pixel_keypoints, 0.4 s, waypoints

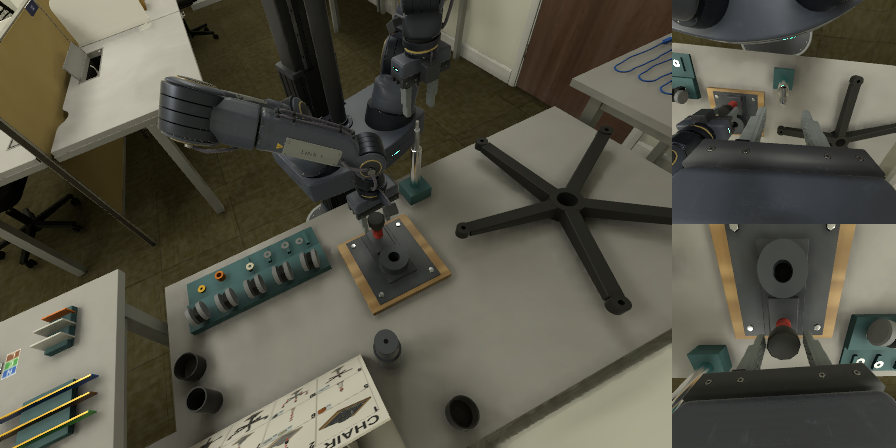R 101 -7 776, 18 57 80, -87 48 -15, 54. L 188 -270 696, 18 57 80, 90 -43 10, 50. Base. Camera 1426, -18 -57 -80

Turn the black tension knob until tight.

R535449501543478517535513484 L583242500 B500500500
